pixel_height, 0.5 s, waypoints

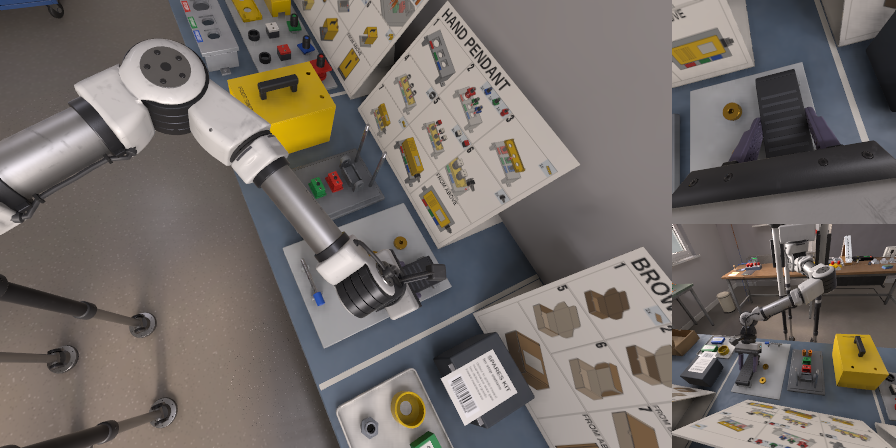R 229 612 157, 57 78 25, 41 0 -91, 57. Base. Camera 652, 13 91 40, 99 -14 0

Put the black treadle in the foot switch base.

R381247084504498501490 B500500500
